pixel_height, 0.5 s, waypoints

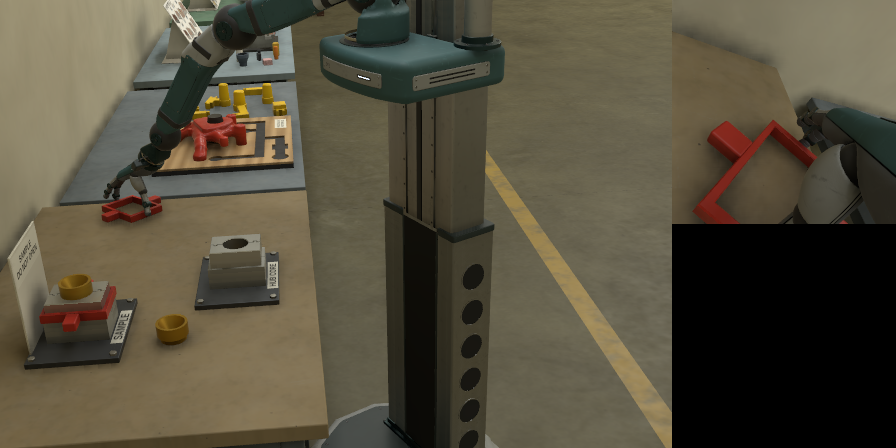R -560 814 1954, -10 99 -10, -80 -2 60, 96, tips 16 -16 119, 24 133 107, 4 115 123. Base. Camera 831, -2 41 91, 100 4 0

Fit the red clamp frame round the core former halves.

R127167130500498501500t499520506i500500500m501480503 B500500500
